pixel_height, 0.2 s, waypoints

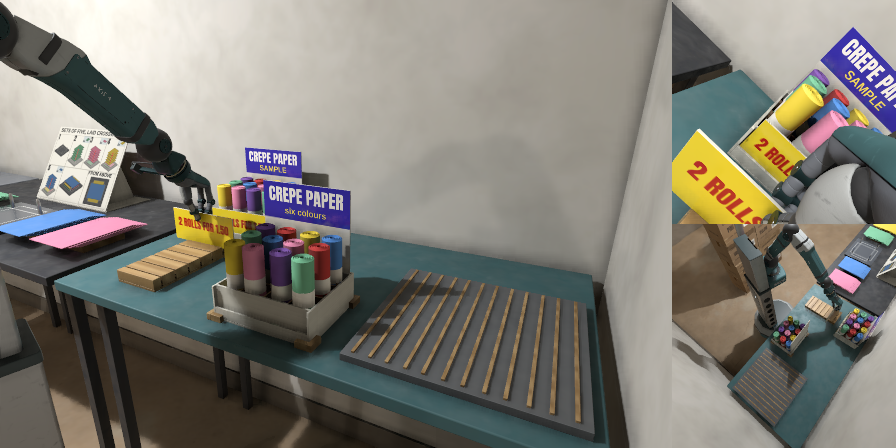R -360 339 1069, 3 100 4, 46 -5 89, 0, tips 15 40 124, 20 53 125, 4 53 125. Base. Camera 432, 0 32 95, 100 0 0

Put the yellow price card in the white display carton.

R198207112500500500500t502516493i500488495m500495498
